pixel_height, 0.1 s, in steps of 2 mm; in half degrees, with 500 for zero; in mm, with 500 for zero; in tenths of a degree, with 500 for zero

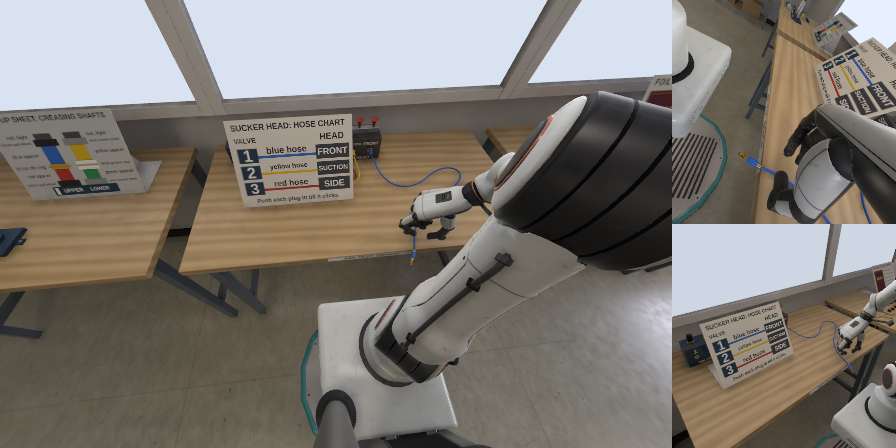R 273 620 371, 2 100 -6, -97 4 24, 14, tips 24 42 154, 24 93 156, 9 62 106, -14 57 94, -30 55 84. Base. Camera 1518, 0 83 56, 100 0 0

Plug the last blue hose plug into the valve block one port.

R419236447499501501501t500499500i501500500m500500500r500500500l500500500 B500500500
